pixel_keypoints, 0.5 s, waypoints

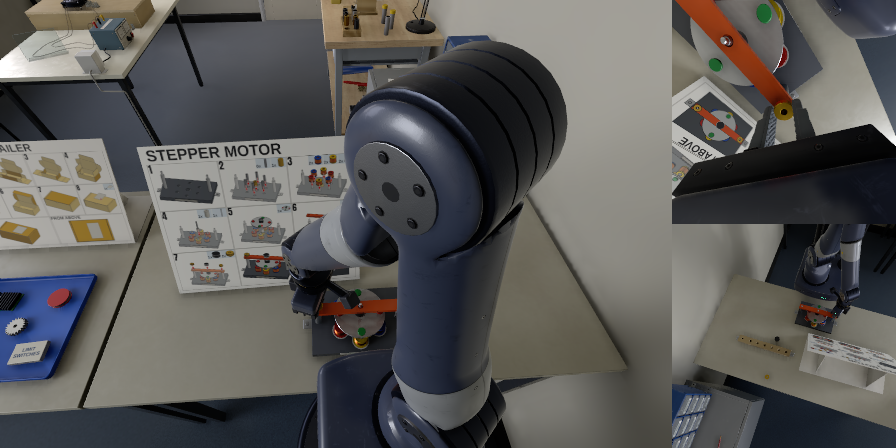R -42 177 665, 1 60 80, -31 76 -57, 24. Base. Head -3 53. Camera 758, 0 -60 -80

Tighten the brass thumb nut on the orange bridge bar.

R475581504487603506470635500 B500500500 E500500
